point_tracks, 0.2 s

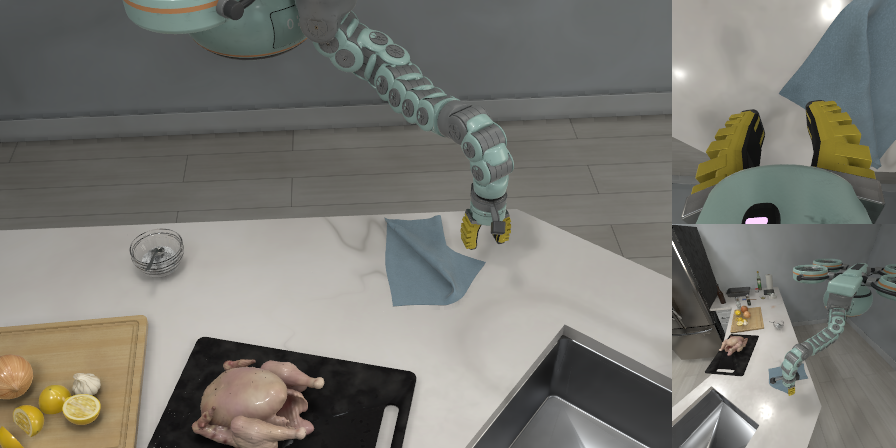R 304 28 1753, 4 74 67, -97 19 -15, 42. Camera 1279, -3 -74 -67
0: (488.4, 191.6, 1.673)
1: (498.1, 234.0, 1.757)
2: (469.6, 239.8, 1.748)

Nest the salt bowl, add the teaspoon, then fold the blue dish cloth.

0: (487.6, 198.3, 1.684)
1: (497.1, 240.1, 1.769)
2: (469.3, 245.8, 1.759)
